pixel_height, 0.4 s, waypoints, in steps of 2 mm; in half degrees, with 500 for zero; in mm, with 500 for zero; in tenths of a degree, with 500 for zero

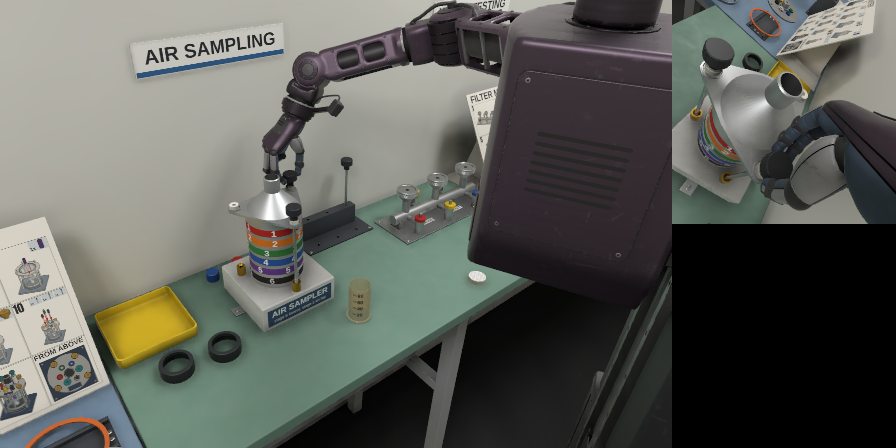R -86 459 889, 14 98 10, -82 17 -55, 22, tips 13 21 104, 20 56 105, 5 56 104, -8 34 52, -17 33 47. Base. Camera 1487, 1 54 84, 100 -1 0

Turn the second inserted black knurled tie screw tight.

R288173514500554499485t501519495i499491498m500493498r500500497l500501497 B500500500
